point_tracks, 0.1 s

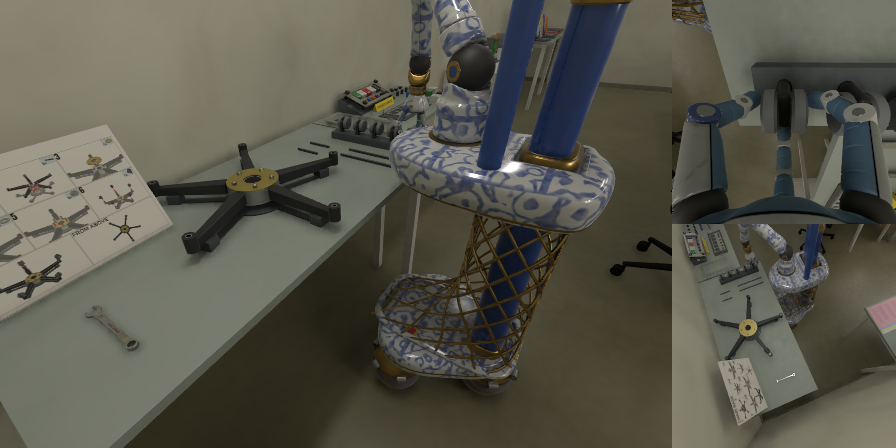R 300 -348 1289, 4 83 56, -43 -50 76, 47, tips 0 -38 147, 32 18 146, -17 10 147. Base. Camera 1296, -3 -83 -56
0: (415.5, 101.0, 1.221)
1: (417.7, 135.6, 1.264)
2: (407.3, 130.5, 1.314)
3: (0.000, -0.038, 0.147)
4: (0.032, 0.018, 0.146)
5: (-0.017, 0.010, 0.147)
base: (0.000, 0.000, 0.000)

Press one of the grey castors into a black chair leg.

0: (415.5, 101.1, 1.221)
1: (417.5, 135.5, 1.265)
2: (407.5, 130.6, 1.313)
3: (0.000, -0.037, 0.147)
4: (0.031, 0.018, 0.147)
5: (-0.015, 0.009, 0.147)
